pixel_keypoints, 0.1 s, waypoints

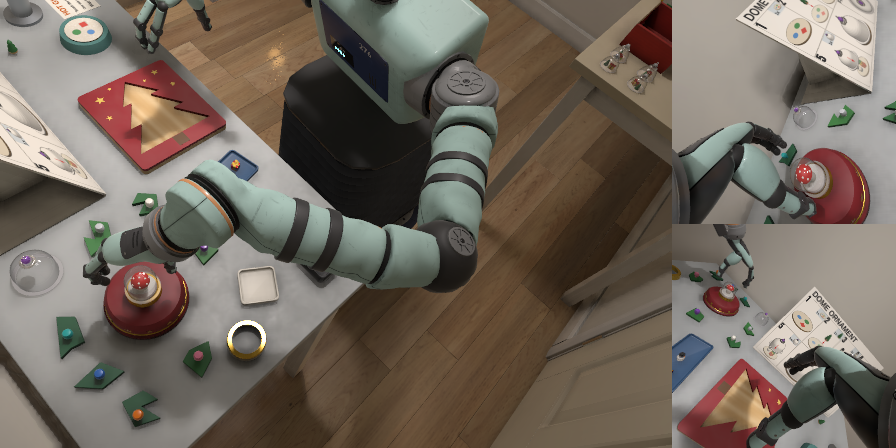R -240 -289 729, -20 48 85, -74 49 -45, 81, tips 13 -10 103, 18 89 104, 3 90 105. L -260 61 625, -20 49 85, 96 -7 27, 68, tips 12 1 105, 18 -80 105, 3 -79 105. Base. Camera 725, 20 -49 -85

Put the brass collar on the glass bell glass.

R335122499371203500313233499 L321513487364564494298591484t500500500i500500500m500500500 B501500500
